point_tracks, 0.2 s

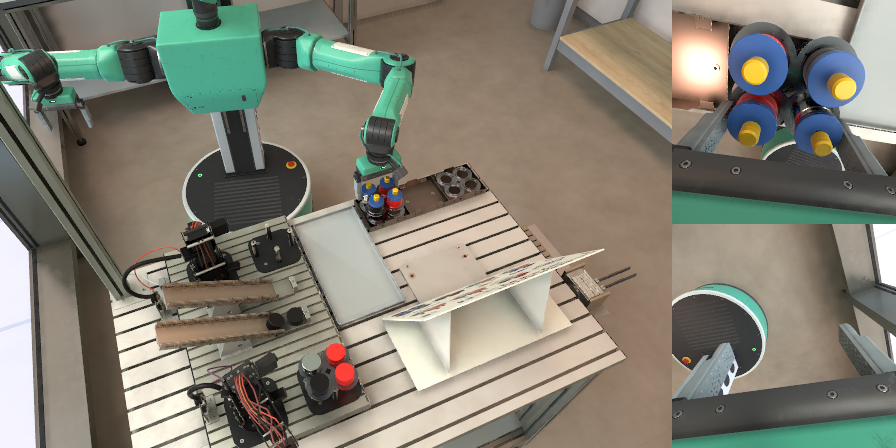R -811 -302 1534, 1 61 79, -99 12 -8, 110. L 114 -98 1407, 1 62 79, -92 31 -23, 102. Base. Camera 1926, -1 -62 -78
0: (50.8, 91.4, 1.439)
1: (90.6, 121.6, 1.540)
2: (46.4, 125.9, 1.529)
10: (378.1, 156.7, 1.312)
11: (355.8, 194.2, 1.393)
12: (395.3, 181.4, 1.421)
base: (0.000, 0.000, 0.000)

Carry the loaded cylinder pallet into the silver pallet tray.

0: (50.8, 91.4, 1.440)
1: (90.6, 121.5, 1.540)
2: (46.4, 125.9, 1.529)
10: (392.5, 154.1, 1.332)
11: (372.5, 190.4, 1.414)
12: (405.8, 179.5, 1.438)
